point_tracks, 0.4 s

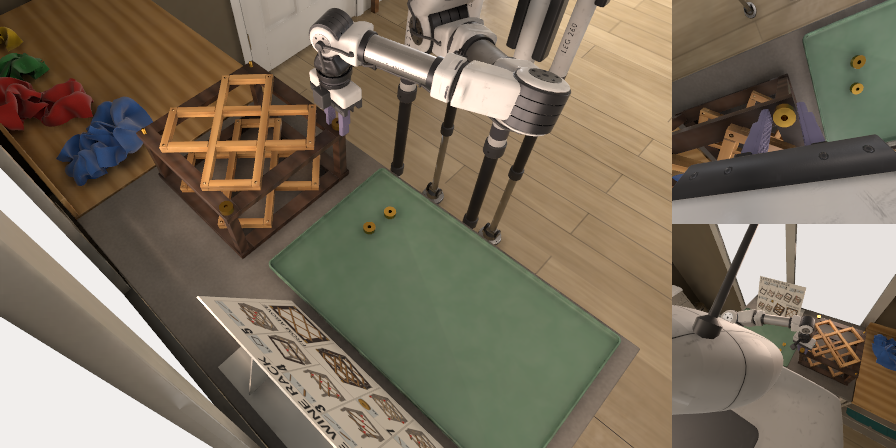R 3 -217 1047, 5 54 84, 62 64 -45, 35. Base. Camera 934, -4 -54 -84
0: (333.9, 78.4, 0.947)
1: (328.7, 115.6, 1.060)
2: (344.6, 129.6, 1.035)
base: (0.000, 0.000, 0.000)

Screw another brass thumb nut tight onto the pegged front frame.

0: (334.3, 78.3, 0.946)
1: (323.9, 123.3, 1.047)
2: (349.4, 121.3, 1.047)
